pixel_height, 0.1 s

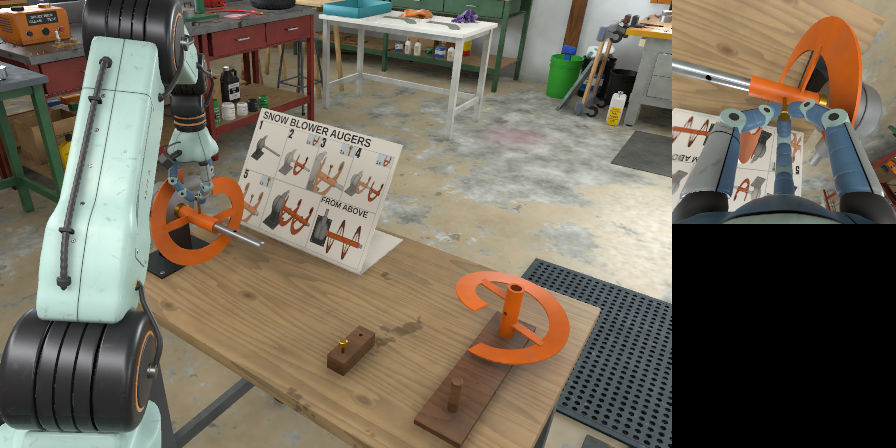R -276 500 996, -2 100 4, -65 -5 76, 9, tips 0 -12 146, 11 6 145, -11 6 146. Base. Camera 694, 1 49 87, 100 -2 0

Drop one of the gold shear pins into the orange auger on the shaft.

R197194193500500500491t500513494i488493493m514491492 B500500500
